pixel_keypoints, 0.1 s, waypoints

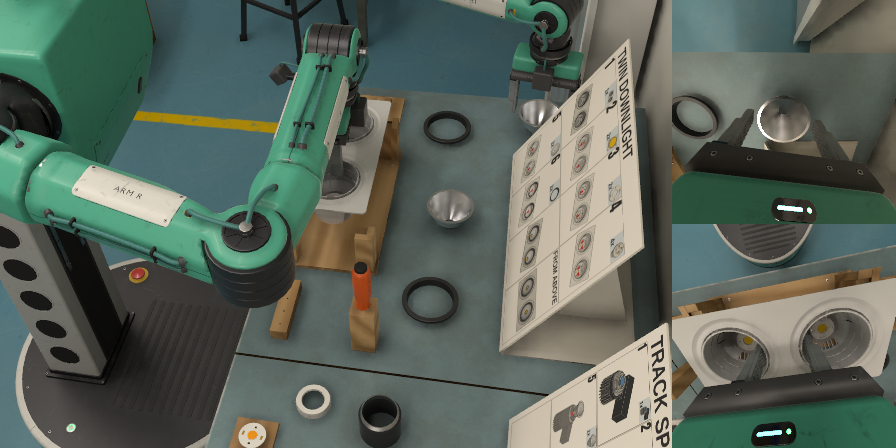R 7 -112 1383, 6 67 74, 19 -74 65, 55. L 365 -204 1523, 6 67 74, 93 23 -28, 87. Base. Camera 1868, -6 -67 -74

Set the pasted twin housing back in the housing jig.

R499329514500433516507393511 L710247500732338500673321500 B500500500
